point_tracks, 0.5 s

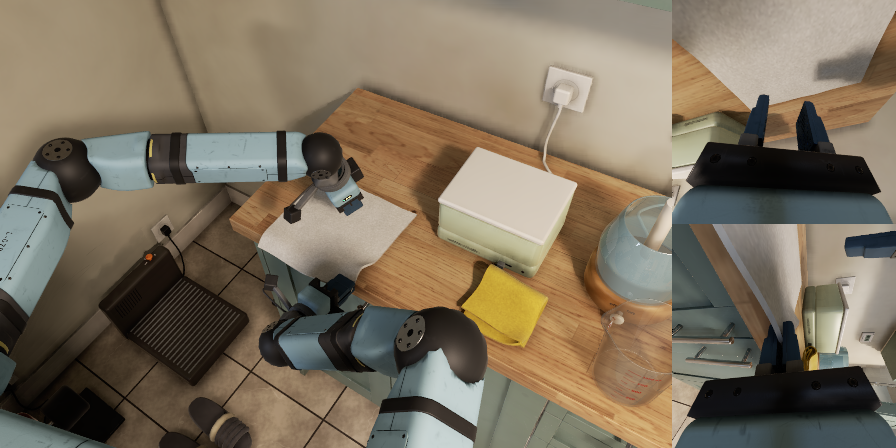R 14 116 1075, 62 -51 60, 3 -75 -67, 3. L 21 -50 1098, 28 36 89, -47 -76 45, 36. Camera 1775, -10 -62 -77
0: (300.7, 323.6, 1.003)
1: (342.2, 288.5, 1.082)
2: (342.6, 280.3, 1.067)
10: (328.0, 169.2, 0.991)
11: (338.9, 186.5, 1.111)
12: (352.8, 207.7, 1.085)

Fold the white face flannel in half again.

0: (300.7, 323.7, 1.003)
1: (342.2, 288.0, 1.081)
2: (342.6, 280.8, 1.068)
10: (383.7, 155.9, 1.006)
11: (376.2, 185.6, 1.121)
12: (397.1, 201.4, 1.096)
